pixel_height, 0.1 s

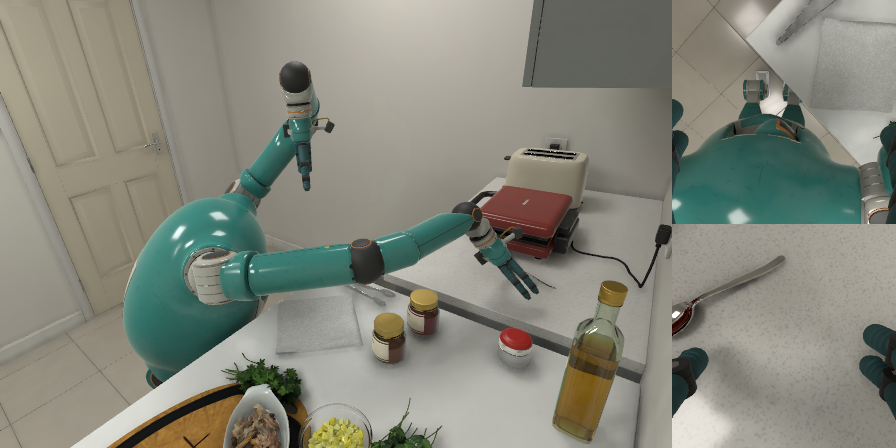R 433 577 822, 61 79 -4, 5 -8 -100, 104, tips 0 -61 146, 12 60 147, -12 60 147. L -98 293 926, 0 100 0, 10 0 -99, 126, tips 0 75 145, 12 -74 147, -12 -74 147. Camera 614, -3 43 90, 100 7 0

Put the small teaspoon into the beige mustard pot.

R521274038499497490501t500500500i500500500m500500500
